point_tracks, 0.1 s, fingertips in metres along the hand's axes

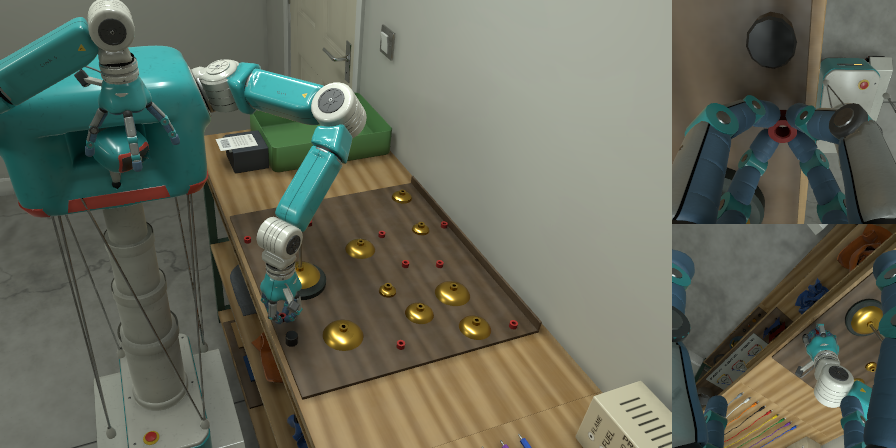R -360 -141 1081, -4 80 60, 94 -18 29, 126, tips 0 -73 123, 72 0 123, 0 72 123, -72 0 123. L -118 199 1327, -3 80 60, -41 53 -74, 12, tips 0 11 123, 13 0 123, 0 -14 123, -13 0 123. Base. Camera 998, 3 -80 -60
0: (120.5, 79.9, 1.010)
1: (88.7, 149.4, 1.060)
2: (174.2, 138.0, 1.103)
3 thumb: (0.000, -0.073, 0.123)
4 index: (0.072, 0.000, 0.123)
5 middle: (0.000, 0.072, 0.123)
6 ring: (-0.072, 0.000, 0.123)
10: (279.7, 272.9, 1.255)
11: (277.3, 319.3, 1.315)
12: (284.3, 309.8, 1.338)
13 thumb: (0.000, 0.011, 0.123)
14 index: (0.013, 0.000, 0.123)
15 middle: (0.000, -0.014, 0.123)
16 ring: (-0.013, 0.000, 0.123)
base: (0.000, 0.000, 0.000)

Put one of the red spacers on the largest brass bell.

0: (120.5, 79.6, 1.010)
1: (88.7, 149.2, 1.060)
2: (174.2, 137.8, 1.103)
10: (280.2, 253.5, 1.234)
11: (279.0, 299.7, 1.298)
12: (283.5, 293.9, 1.313)
13 thumb: (0.000, 0.002, 0.118)
14 index: (0.001, 0.000, 0.116)
15 middle: (0.000, 0.001, 0.116)
16 ring: (-0.001, 0.000, 0.116)
